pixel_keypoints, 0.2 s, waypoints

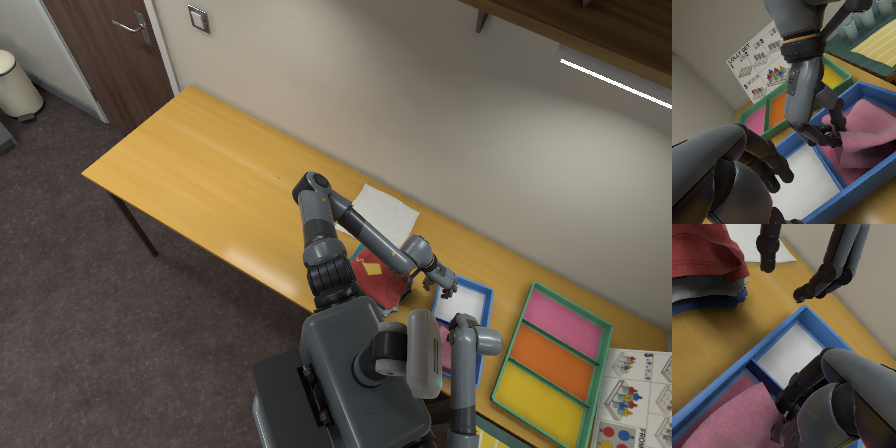R 390 368 1266, -15 64 75, 20 -73 66, 1, tips 16 41 122, 25 58 125, 6 58 125, -13 50 121. L 333 221 1261, 2 54 84, -94 -28 20, 37, tips 17 -20 123, 26 -73 124, 6 -73 124, -15 -73 121. Base. Camera 2115, 11 -50 -86

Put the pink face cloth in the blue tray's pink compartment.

R628628524616663512615660508t506533482i498475488m500488494r500501500 L607575500589593501609602499t501500499i500500500m500500500r500500500 B500500500
